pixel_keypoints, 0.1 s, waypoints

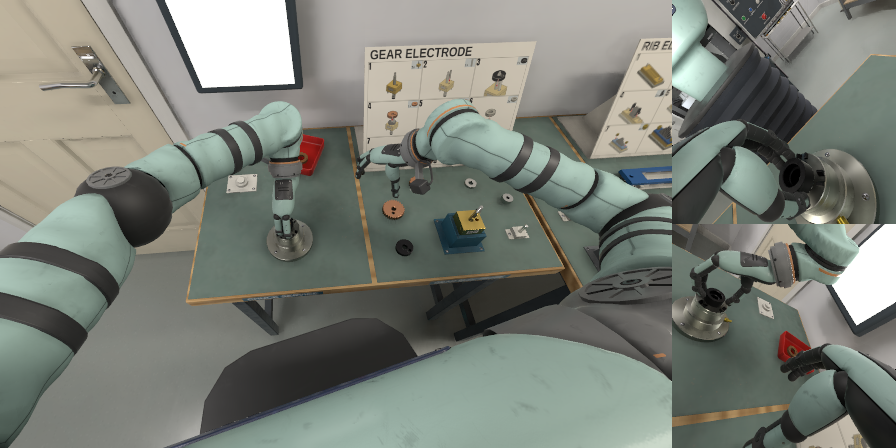R 88 -87 579, -2 51 86, -79 -53 30, 76, tips 13 -5 105, 20 84 105, 5 84 106. L -110 -1 606, -2 53 85, -8 -84 53, 34, tips 11 -16 104, 21 -63 106, 5 -63 106. Base. Head -17 56. Camera 1425, 2 -51 -86

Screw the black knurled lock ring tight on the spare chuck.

R550371499561455497520420501t499500500m500501500 L438447498440487494458510504t501503500i499495499m500497499 B500500500 E501500
